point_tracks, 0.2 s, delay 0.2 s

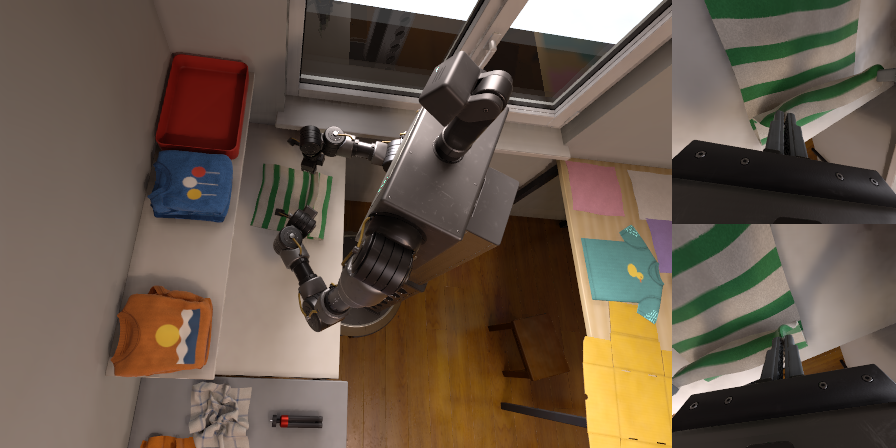R -88 -210 1495, 0 36 93, 31 -89 34, 4. L -116 -16 1422, -3 -7 100, 59 -80 -4, 4. Base. Camera 1434, 14 -33 -93
0: (310.6, 152.6, 1.383)
1: (311.4, 171.5, 1.491)
2: (313.4, 166.2, 1.499)
10: (301.8, 221.0, 1.302)
11: (305.5, 216.2, 1.422)
12: (301.7, 221.4, 1.423)
base: (0.000, 0.000, 0.000)

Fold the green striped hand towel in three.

0: (326.3, 152.7, 1.369)
1: (321.7, 171.2, 1.477)
2: (323.5, 165.5, 1.486)
10: (318.7, 224.1, 1.291)
11: (316.0, 216.8, 1.407)
12: (312.3, 220.8, 1.407)
